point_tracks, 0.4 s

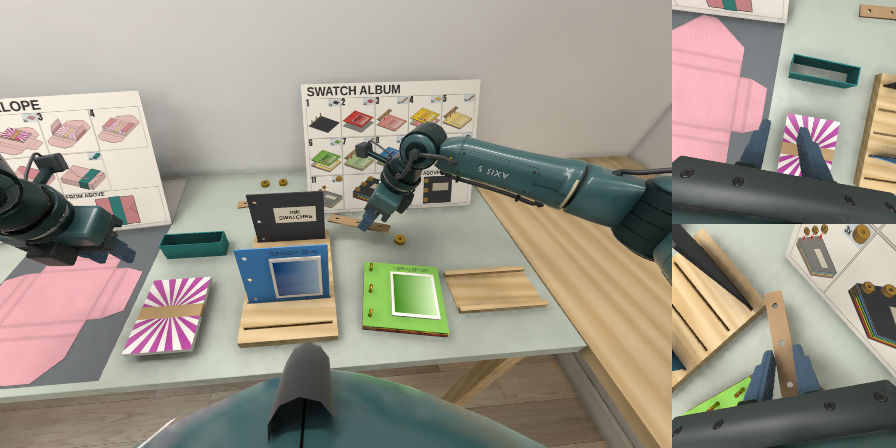R 65 -8 604, -36 56 75, 40 -63 67, 23. L -362 51 456, -3 45 89, 100 -2 4, 34. Base. Head -5 45. Camera 491, 0 -71 -71
0: (394.1, 182.0, 0.515)
1: (362.1, 225.7, 0.590)
2: (368.5, 213.3, 0.618)
10: (47.1, 220.1, 0.349)
11: (129.4, 253.9, 0.457)
12: (95.3, 254.6, 0.455)
base: (0.000, 0.000, 0.000)
head: (-0.085, 0.786)

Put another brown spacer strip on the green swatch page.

0: (385.7, 216.9, 0.439)
1: (361.3, 246.3, 0.542)
2: (369.9, 242.3, 0.549)
10: (47.2, 220.1, 0.349)
11: (129.4, 253.9, 0.457)
12: (95.3, 254.6, 0.455)
head: (-0.084, 0.786)
